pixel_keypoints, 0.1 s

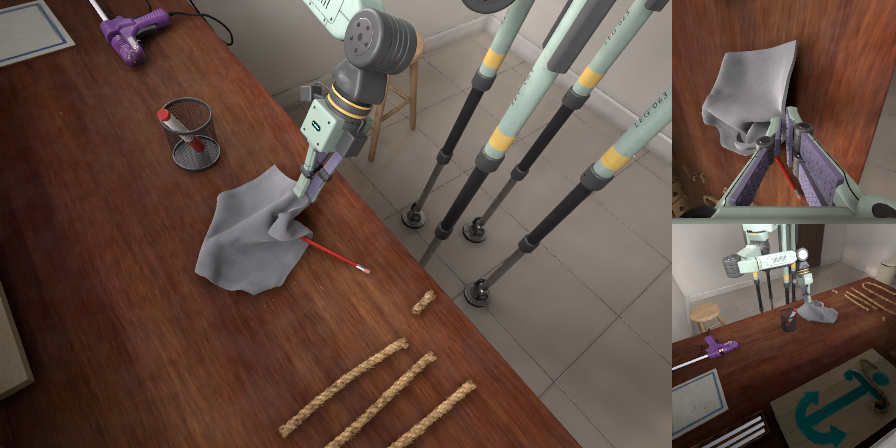R -50 -60 643, -43 68 60, 69 -18 70, 4. Camera 1312, 10 -53 -84

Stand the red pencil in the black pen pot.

R505356521467447517480443522
